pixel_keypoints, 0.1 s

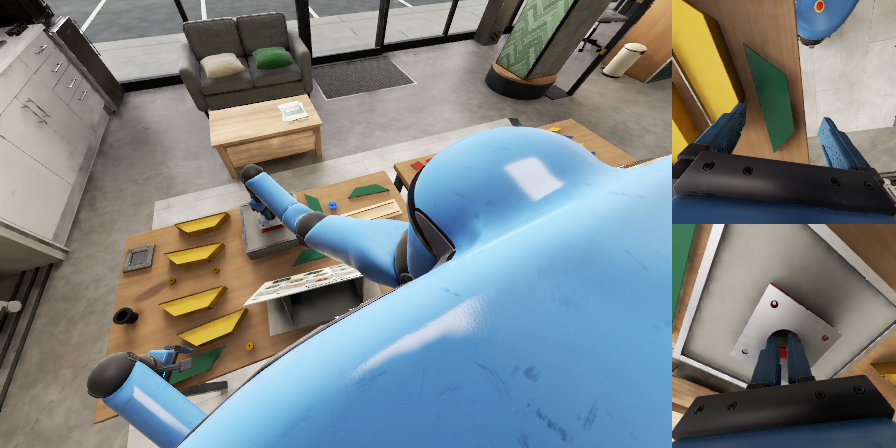R -273 -37 925, 0 54 84, -44 75 -49, 14. L -446 423 639, 0 54 84, -1 84 -54, 94. Base. Camera 854, 0 -54 -84

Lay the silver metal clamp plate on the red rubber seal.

R425457503437479506430491499 L315720500 B500500500
